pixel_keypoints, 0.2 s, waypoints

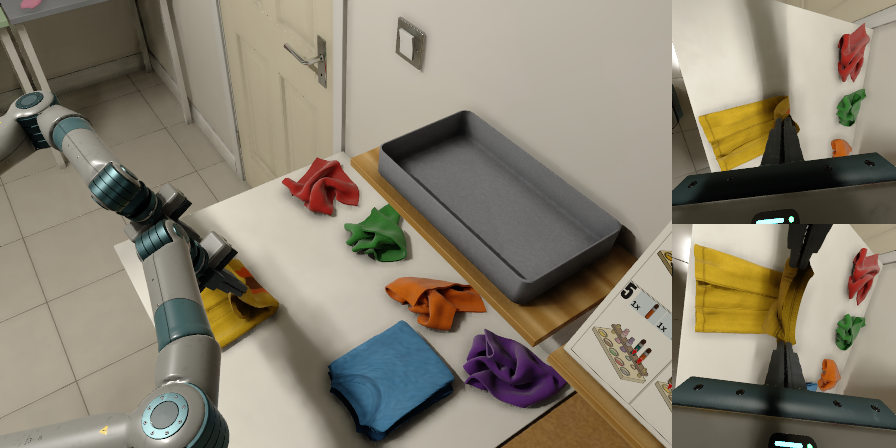R -198 130 1199, 34 36 87, 68 -73 5, 2. L -291 48 1275, 42 44 79, 68 -74 5, 3. Base. Camera 1115, 0 -69 -73

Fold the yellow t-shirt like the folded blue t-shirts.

R373567504401598504407589503 L331495504370528503365535503 B499500500
